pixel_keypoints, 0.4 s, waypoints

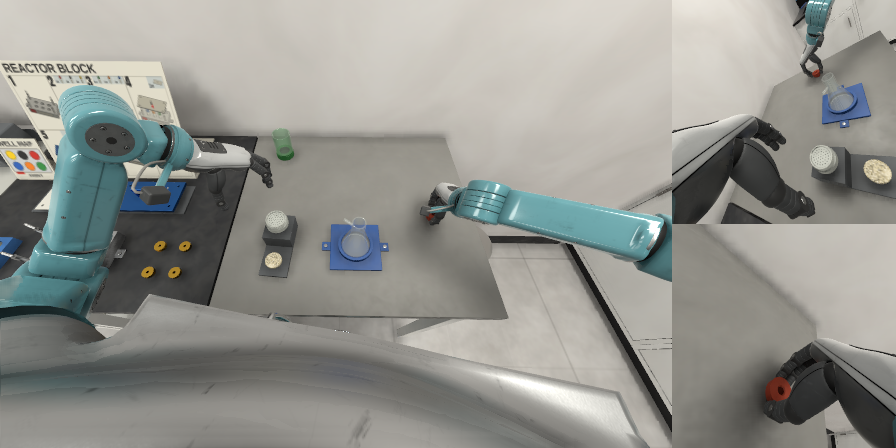R 268 -28 617, 0 51 86, 21 -84 50, 32, tips 15 22 125, 21 69 126, 4 70 126. L -185 -64 462, 0 51 86, -78 54 -32, 84, tips 15 2 124, 21 -97 125, 4 -96 125. Base. Head 11 59. Camera 538, 0 -51 -86

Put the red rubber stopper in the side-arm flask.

R615440500595491508595476493t502526491i499483494m500490496 L385382500t500500500i500501500m500500500
